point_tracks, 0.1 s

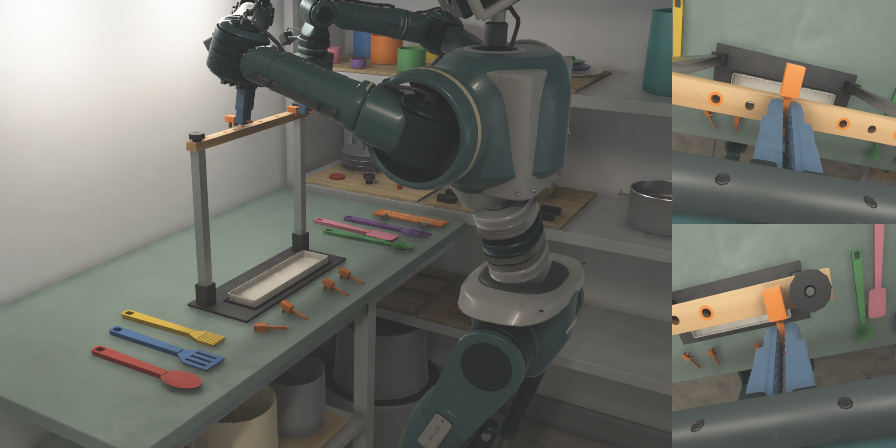R -67 -251 1720, -14 90 41, 51 -29 81, 5. L -187 -214 1595, -16 89 43, 52 -29 80, 5. Base. Camera 694, 0 -94 -33
0: (311.3, 52.5, 1.671)
1: (301.0, 108.3, 1.710)
2: (307.3, 106.3, 1.730)
10: (248.8, 58.1, 1.544)
11: (245.9, 115.5, 1.605)
12: (238.4, 117.8, 1.585)
base: (0.000, 0.000, 0.000)

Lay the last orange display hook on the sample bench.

0: (311.2, 53.4, 1.672)
1: (301.6, 108.9, 1.713)
2: (306.7, 107.3, 1.729)
10: (249.0, 62.2, 1.547)
11: (245.4, 119.5, 1.607)
12: (239.3, 121.4, 1.591)
